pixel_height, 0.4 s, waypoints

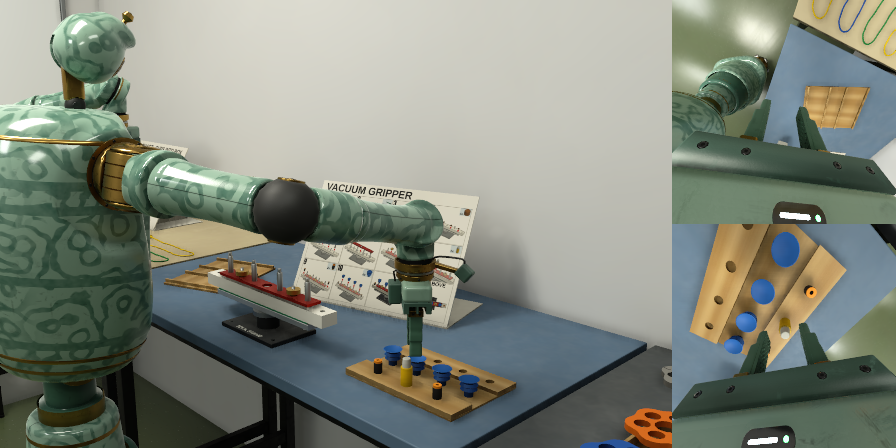R 131 496 1202, 1 100 0, -2 0 -100, 42. L -533 297 1783, 0 100 -1, 64 1 77, 37. Base. Camera 586, 0 23 97, 100 1 0

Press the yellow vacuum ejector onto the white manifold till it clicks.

R406354069
